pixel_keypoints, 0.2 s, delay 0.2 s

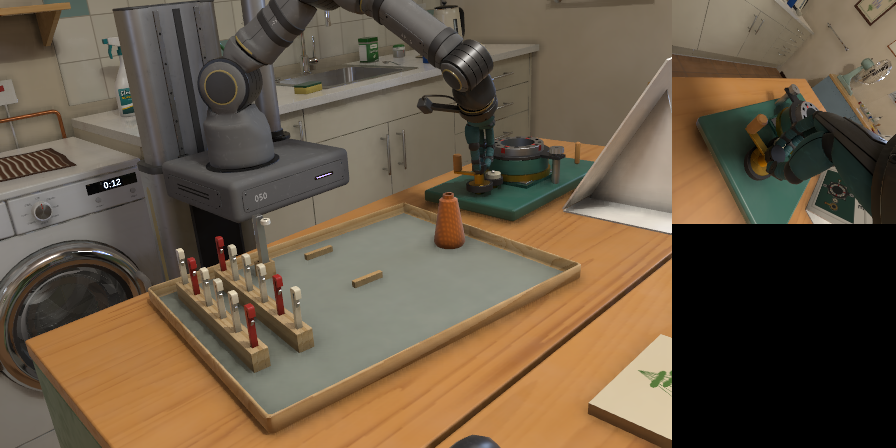R 262 -110 1105, 9 93 35, 49 -35 80, 19, tips 12 23 104, 18 56 105, 4 53 105. Base. Camera 1264, -9 -93 -36

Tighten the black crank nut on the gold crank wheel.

R641310500635410515647409486t502512497i500494498m500496499 B500500500
